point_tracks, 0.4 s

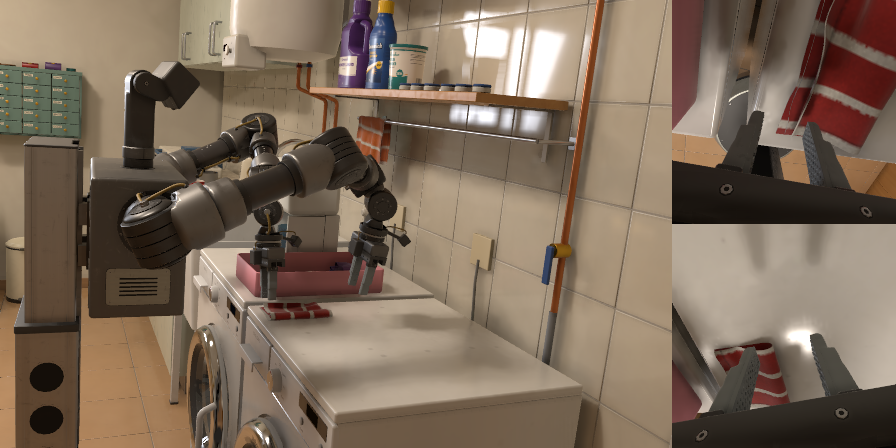R 54 149 1600, -25 95 21, 42 30 -86, 50. L -171 178 1662, -1 100 3, 44 3 -90, 39. Base. Camera 1375, 8 -98 -18
0: (370.0, 237.6, 1.575)
1: (351.0, 278.7, 1.630)
2: (363.9, 289.6, 1.570)
10: (267.7, 245.9, 1.659)
11: (271.7, 294.8, 1.636)
12: (263.5, 291.9, 1.689)
base: (0.000, 0.000, 0.000)

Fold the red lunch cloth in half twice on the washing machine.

0: (370.1, 237.7, 1.575)
1: (351.0, 278.8, 1.630)
2: (364.0, 289.7, 1.570)
10: (276.9, 241.6, 1.651)
11: (280.4, 291.2, 1.635)
12: (271.0, 285.8, 1.694)
